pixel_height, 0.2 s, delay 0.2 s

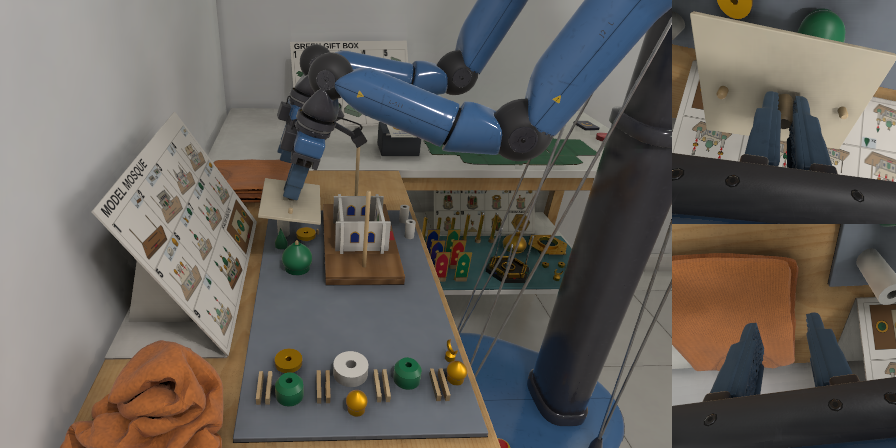R -112 446 1096, -33 94 -7, 21 0 -98, 40. L -74 409 823, -31 95 1, 4 3 -100, 13. Base. Camera 574, 1 51 86, 100 -2 0

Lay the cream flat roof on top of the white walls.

R285152128 L339179167499500489487 B500500500
